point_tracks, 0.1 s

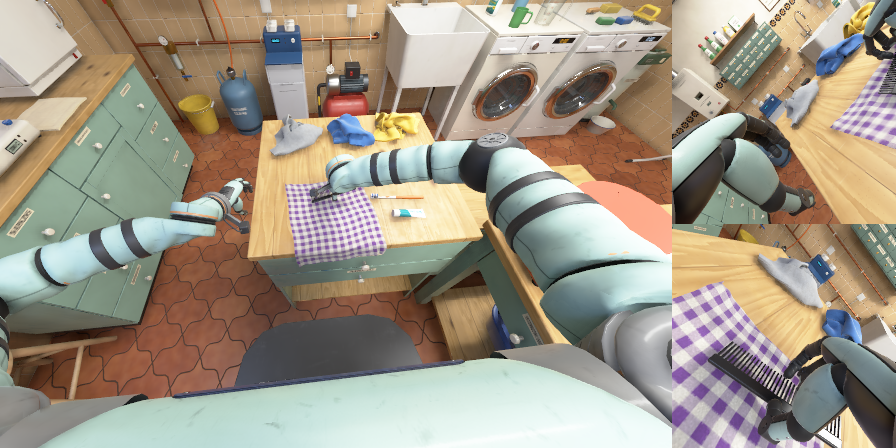R -12 -102 728, -1 54 84, -18 -83 53, 17, tips 14 18 91, 14 59 91, 5 37 53. L -246 -64 616, 2 21 98, -7 98 -21, 50, tips 13 -8 104, 18 -71 105, 3 -70 105. Base. Head -6 54. Camera 1423, 1 -53 -85
0: (330.9, 163.5, 0.627)
1: (332.2, 196.0, 0.718)
2: (330.2, 187.3, 0.738)
3: (0.014, 0.018, 0.091)
4: (0.014, 0.059, 0.091)
5: (0.005, 0.037, 0.053)
10: (223.5, 182.9, 0.499)
11: (243.7, 212.1, 0.609)
12: (247.5, 187.9, 0.623)
13: (0.013, -0.008, 0.104)
14: (0.018, -0.071, 0.105)
15: (0.003, -0.070, 0.105)
base: (0.000, 0.000, 0.000)
head: (-0.100, 0.949)

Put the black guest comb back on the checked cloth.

0: (326.3, 168.5, 0.630)
1: (327.8, 198.3, 0.726)
2: (326.6, 192.9, 0.738)
3: (0.014, 0.022, 0.089)
4: (0.015, 0.054, 0.090)
10: (223.6, 182.8, 0.499)
11: (243.8, 212.1, 0.609)
12: (247.7, 187.7, 0.624)
